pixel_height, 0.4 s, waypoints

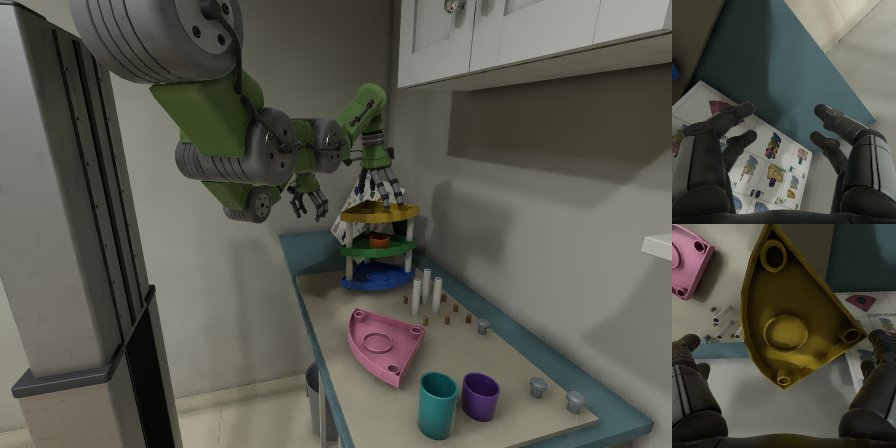R 119 205 895, 14 99 5, -26 -1 97, 126, tips 19 -94 133, 18 94 133, -18 95 133, -18 -95 133. L -91 311 1131, 11 98 17, -84 0 55, 66, tips 18 41 147, 18 -41 147, -18 -41 147, -18 41 147. Base. Camera 478, 0 29 96, 100 0 0

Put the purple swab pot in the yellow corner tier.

R392204283499509499500t500517512i500482512m500483511r500517511 L310213168500500500500t500500500i500500500m500500500r500500500 B500500500
